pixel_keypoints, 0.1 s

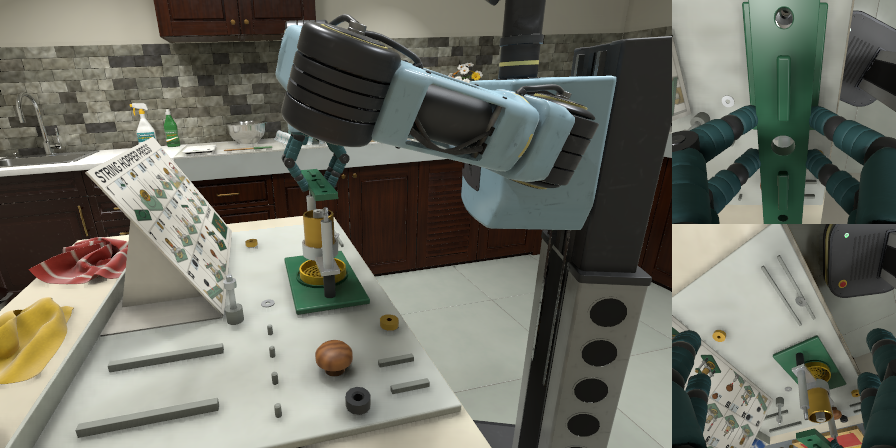R -24 -210 962, -4 99 10, 95 6 -31, 112, tips 18 -66 131, 19 66 131, -19 66 131, -19 -66 131. L -35 -78 690, 4 94 33, 98 -11 18, 30, tips 18 22 131, 19 -23 131, -19 -23 131, -19 23 131. Base. Camera 377, -4 -94 -34

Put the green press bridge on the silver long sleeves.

R491298499t500500500i500500500m500500500r500500500 L476337519490438517472441521t500485495i500525489m500525490r500477491 B500500500
